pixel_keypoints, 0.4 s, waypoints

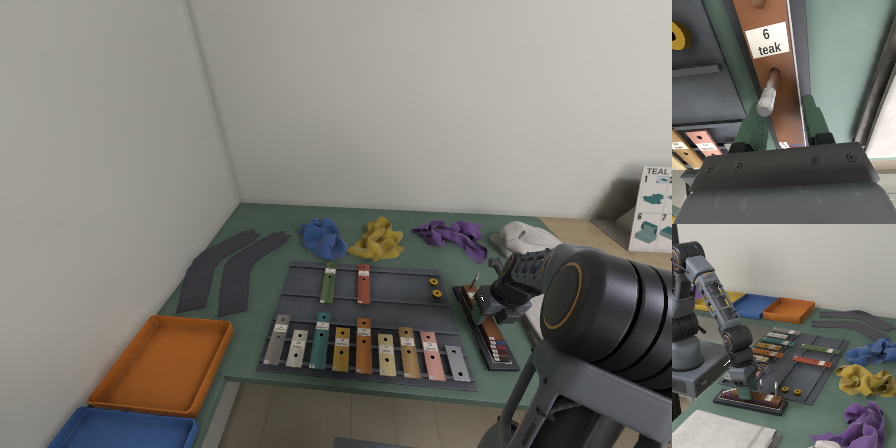R 391 237 650, 0 72 69, 100 2 -1, 44. Base. Camera 628, 0 -80 -60

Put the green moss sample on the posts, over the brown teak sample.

R674587466 B500500500
